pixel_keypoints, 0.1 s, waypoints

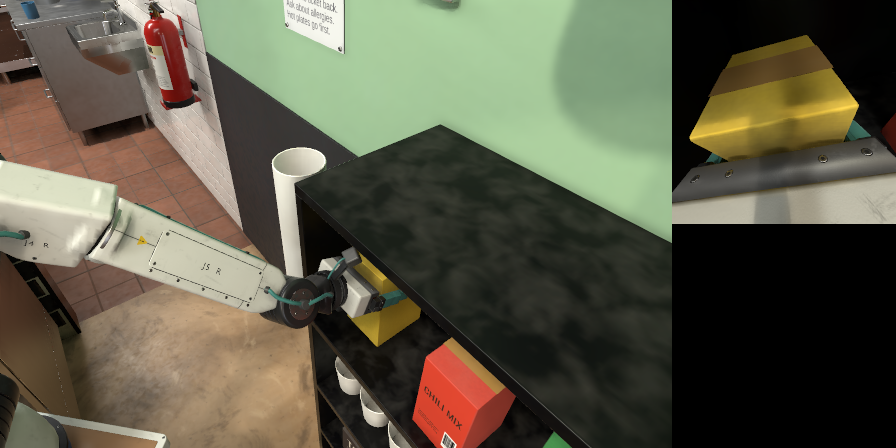R 91 101 819, 75 -9 66, 60 51 -62, 99. Camera 761, -2 -76 -65

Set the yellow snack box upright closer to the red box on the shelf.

R504622458532575462574630463
